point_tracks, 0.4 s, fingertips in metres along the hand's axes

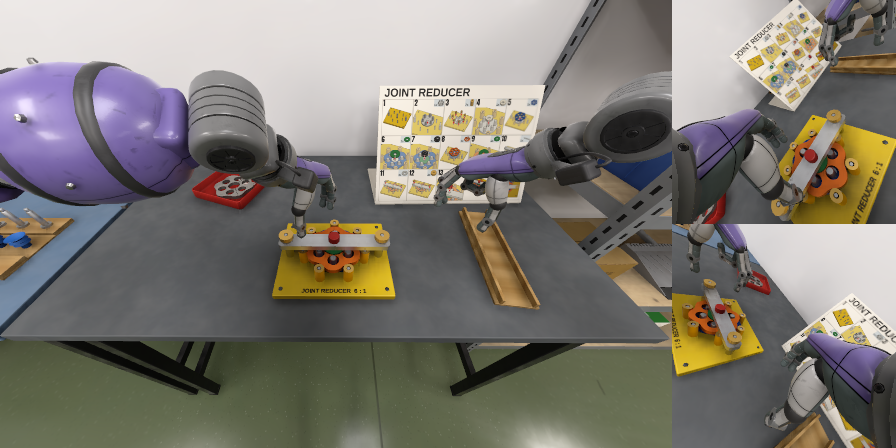R 234 -23 418, 0 71 71, -56 -59 59, 71, tips 15 4 125, 24 90 126, 7 90 125, -10 40 66. L -39 -15 412, 0 71 71, -47 63 -63, 71, tips 15 -4 124, 24 -90 125, 6 -90 126, -10 -40 66. Base. Head 0 45. Camera 418, 0 -71 -71
0: (492.5, 150.1, 0.333)
1: (483.5, 224.8, 0.391)
2: (440.1, 197.8, 0.445)
3 thumb: (0.015, 0.004, 0.125)
4 index: (0.024, 0.090, 0.126)
5 middle: (0.007, 0.090, 0.125)
6 ring: (-0.010, 0.040, 0.066)
10: (308.3, 154.6, 0.327)
11: (299.9, 230.7, 0.384)
12: (325.9, 200.9, 0.440)
13 thumb: (0.015, -0.004, 0.124)
14 index: (0.024, -0.090, 0.125)
15 middle: (0.006, -0.090, 0.126)
16 ring: (-0.010, -0.040, 0.066)
base: (0.000, 0.000, 0.000)
head: (-0.001, 0.785)

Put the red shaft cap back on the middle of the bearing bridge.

0: (528.0, 136.4, 0.294)
1: (508.8, 226.5, 0.344)
2: (465.0, 189.1, 0.413)
3 thumb: (0.015, 0.000, 0.124)
4 index: (0.024, 0.094, 0.125)
5 middle: (0.007, 0.094, 0.125)
10: (227.3, 145.8, 0.308)
11: (231.8, 230.2, 0.360)
12: (266.9, 194.7, 0.425)
13 thumb: (0.015, 0.000, 0.124)
14 index: (0.024, -0.094, 0.125)
15 middle: (0.006, -0.094, 0.126)
16 ring: (-0.010, -0.041, 0.066)
head: (0.001, 0.784)
